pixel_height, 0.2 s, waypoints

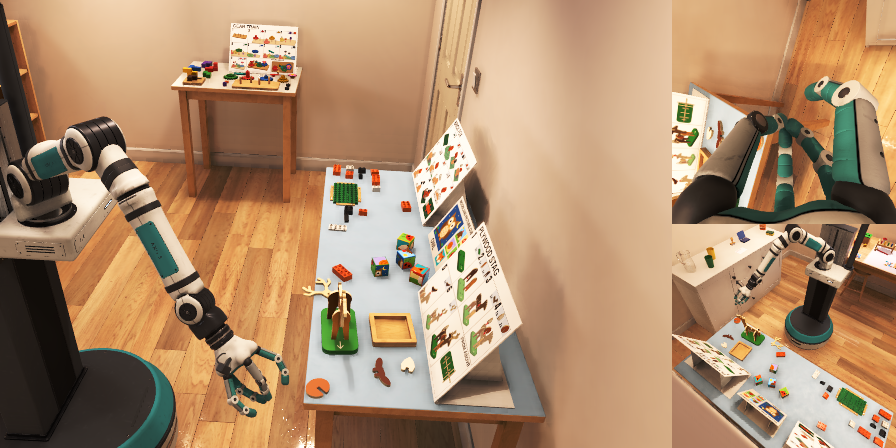R -109 974 853, 63 69 -35, -43 69 58, 4, tips 0 -7 146, 49 -16 146, 6 6 147, -7 13 146, -49 -16 147. Base. Camera 1048, 3 52 85, 100 -5 0

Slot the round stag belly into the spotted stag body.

R264394073499499500499t500502499i500500500m499500500r500500499l500500500 B578500500
